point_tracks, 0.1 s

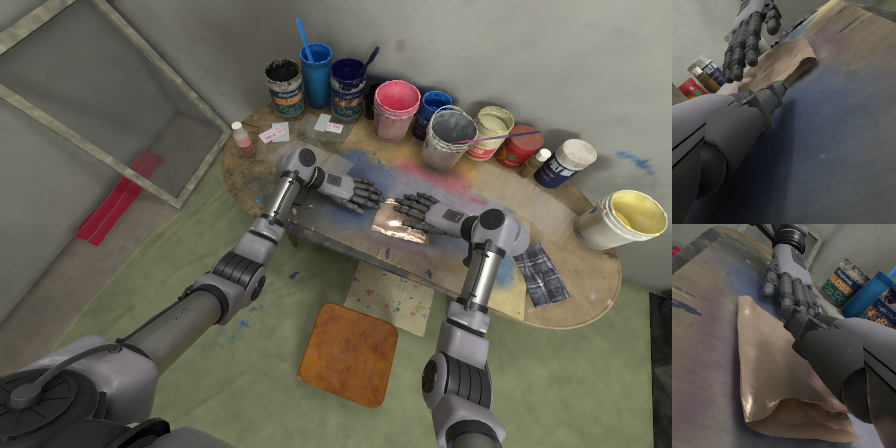R 240 18 761, -19 27 94, -74 -67 4, 30, tips 56 104 74, 30 143 97, 5 154 102, -20 144 97, -44 122 85. L 39 -52 835, 30 44 85, -94 -1 34, 30, tips 56 -104 74, 30 -142 98, 5 -155 101, -20 -144 99, -44 -122 85. Base. Camera 1197, 0 -42 -91
0: (444.9, 217.2, 0.647)
1: (427.0, 235.4, 0.760)
2: (413.8, 223.5, 0.762)
3: (0.056, 0.104, 0.074)
4: (0.030, 0.143, 0.097)
5: (0.005, 0.154, 0.102)
6: (-0.020, 0.144, 0.097)
7: (-0.044, 0.122, 0.085)
10: (335.9, 184.6, 0.733)
11: (340.0, 206.3, 0.843)
12: (355.3, 206.1, 0.826)
13: (0.056, -0.104, 0.074)
14: (0.030, -0.142, 0.098)
15: (0.005, -0.155, 0.101)
16: (-0.020, -0.144, 0.099)
17: (-0.044, -0.122, 0.085)
base: (0.000, 0.000, 0.000)

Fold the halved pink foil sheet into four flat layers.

0: (440.7, 223.8, 0.664)
1: (423.5, 240.3, 0.776)
2: (410.6, 228.6, 0.778)
5: (0.005, 0.153, 0.101)
10: (337.0, 187.5, 0.740)
11: (340.5, 208.8, 0.849)
12: (351.3, 208.9, 0.839)
13: (0.056, -0.103, 0.074)
14: (0.029, -0.136, 0.105)
15: (0.005, -0.134, 0.118)
16: (-0.020, -0.143, 0.100)
